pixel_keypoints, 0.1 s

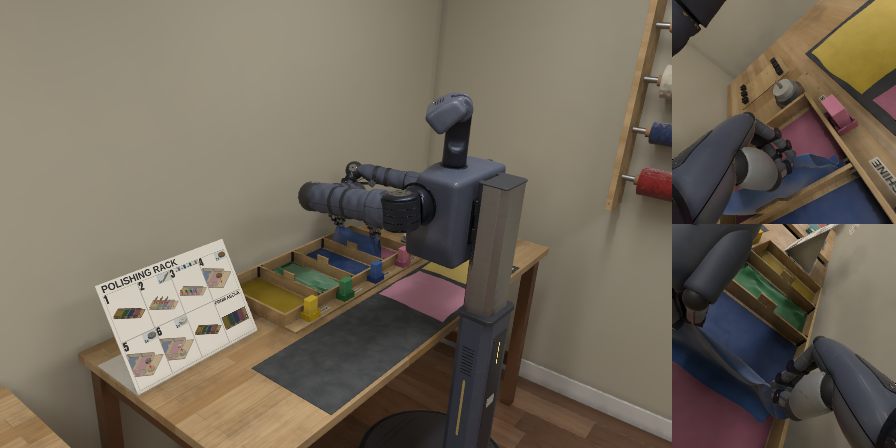R 13 1 2364, -3 93 38, -63 27 -73, 0, tips 18 37 124, 23 47 125, 5 40 122, -10 43 56, -22 42 51. L 142 45 2269, -4 92 38, -63 27 -73, 0, tips 17 -46 121, 24 -57 126, 5 -48 125, -10 -43 56, -22 -42 51. Base. Camera 1009, 4 -93 -38

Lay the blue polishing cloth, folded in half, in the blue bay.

R501460497502502497499504497t500522490i496488494m499495496r500500500l500500500 L536476497533521497536519497t501483492i497513495m500510494r499501500l501501501 B500500500
